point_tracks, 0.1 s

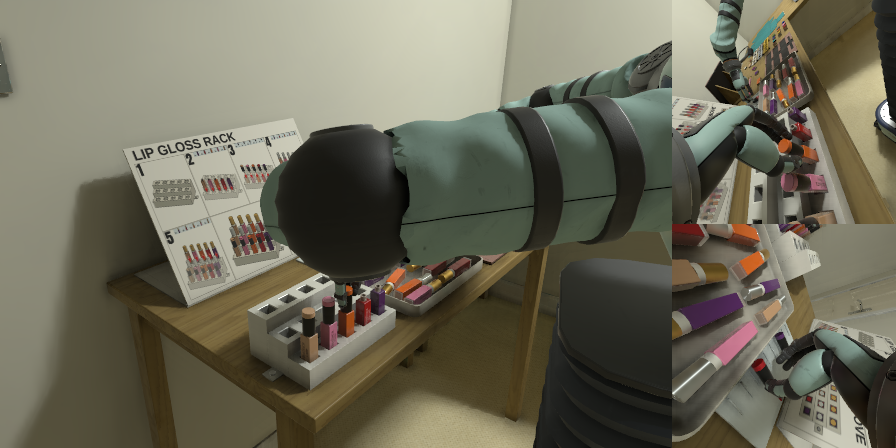R 67 24 1088, -28 77 57, -65 28 -70, 25, tips 13 21 105, 18 59 105, 3 59 105. L 16 103 728, 0 94 35, -35 33 -88, 24, tips 13 -21 104, 18 -57 105, 3 -58 105. Base. Camera 466, 0 -93 -37
0: (384.0, 189.3, 1.020)
1: (372.0, 230.8, 1.104)
2: (359.3, 237.0, 1.072)
3: (0.013, 0.021, 0.105)
4: (0.018, 0.059, 0.105)
5: (0.003, 0.059, 0.105)
10: (346.3, 215.9, 0.685)
11: (340.8, 300.2, 0.708)
12: (350.8, 286.3, 0.747)
13: (0.013, -0.021, 0.104)
14: (0.018, -0.057, 0.105)
15: (0.003, -0.058, 0.105)
base: (0.000, 0.000, 0.000)

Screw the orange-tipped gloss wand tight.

0: (383.9, 189.3, 1.020)
1: (371.9, 230.8, 1.104)
2: (359.2, 237.0, 1.073)
10: (346.6, 215.5, 0.685)
11: (347.3, 300.1, 0.707)
12: (346.0, 285.1, 0.749)
13: (0.013, -0.020, 0.104)
